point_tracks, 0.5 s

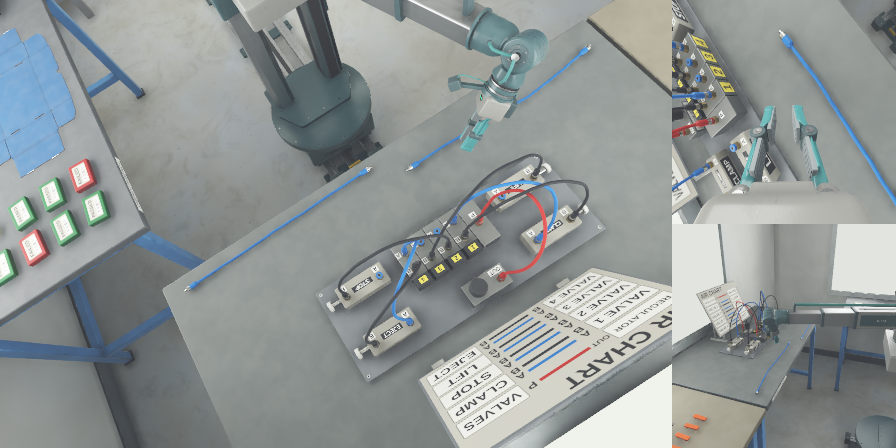R 300 -191 1059, -26 61 75, 12 -75 65, 21. Base. Camera 1066, -19 -31 -93
0: (494.4, 96.3, 0.969)
1: (467.6, 144.9, 1.046)
2: (466.4, 133.5, 1.072)
base: (0.000, 0.000, 0.000)

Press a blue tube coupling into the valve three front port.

0: (483.3, 97.1, 0.994)
1: (452.5, 144.1, 1.061)
2: (445.7, 131.9, 1.084)
